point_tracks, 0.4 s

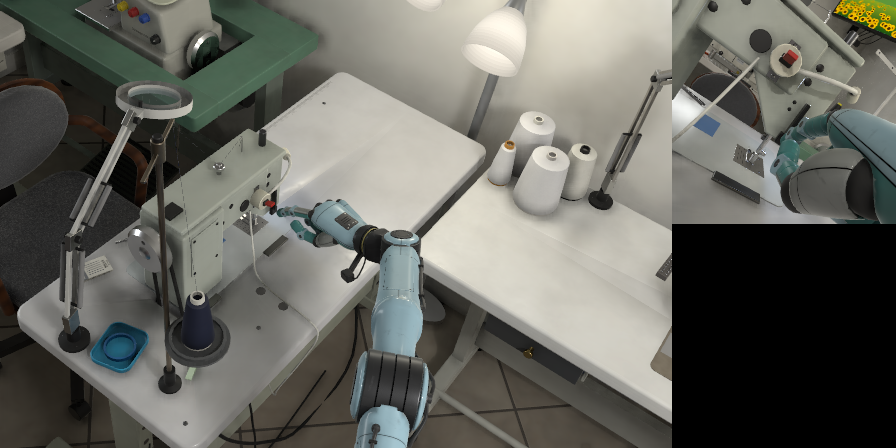R -64 29 1829, -48 29 83, -55 -83 -3, 0, tips 39 93 113, 34 130 145, 6 48 76, -12 44 70, -26 44 65. Camera 2154, 11 -68 -72
0: (331.7, 220.6, 1.729)
1: (307.9, 240.5, 1.830)
2: (302.7, 232.8, 1.829)
3: (0.039, 0.093, 0.113)
4: (0.034, 0.130, 0.145)
5: (0.006, 0.048, 0.076)
6: (-0.012, 0.044, 0.070)
7: (-0.026, 0.044, 0.065)

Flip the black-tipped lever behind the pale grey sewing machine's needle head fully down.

0: (329.0, 219.9, 1.733)
1: (305.4, 239.6, 1.834)
2: (300.3, 231.9, 1.833)
3: (0.039, 0.094, 0.113)
4: (0.034, 0.131, 0.145)
5: (0.006, 0.048, 0.077)
6: (-0.012, 0.045, 0.070)
7: (-0.026, 0.044, 0.066)
